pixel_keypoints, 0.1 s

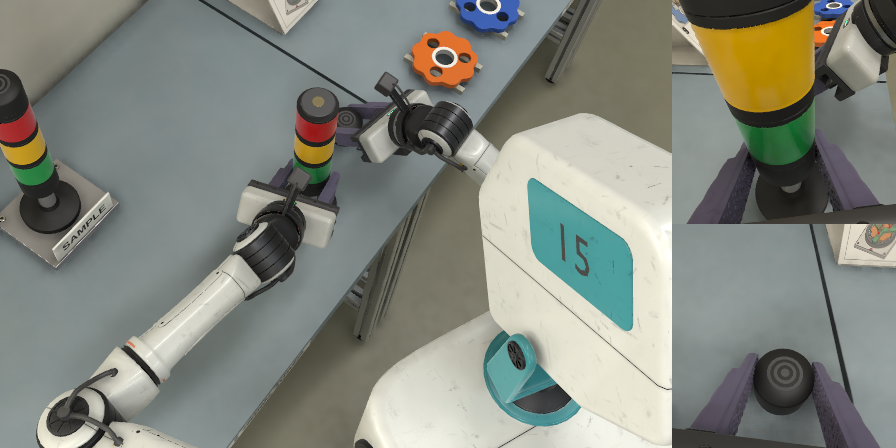R 10 -166 1470, -56 -13 82, 70 -61 38, 54. L -35 -73 1350, 21 -42 88, 95 30 -8, 55. Base. Camera 1249, 7 -46 -89

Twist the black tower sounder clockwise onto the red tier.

R549349496492361498518329495 L455474500495435500455417499 B500500500
